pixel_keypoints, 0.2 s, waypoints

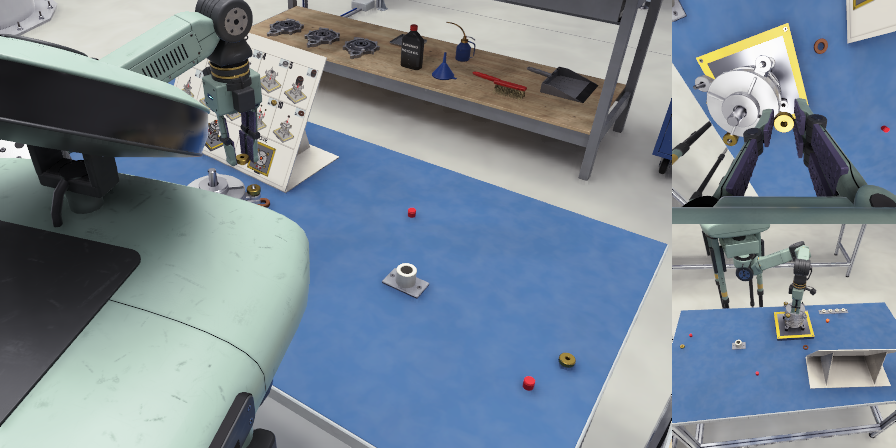R -172 -130 1141, 1 80 61, 80 -37 47, 24. Base. Camera 796, 0 -79 -61

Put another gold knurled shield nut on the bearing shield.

R371288513372384515387374511 B500500500
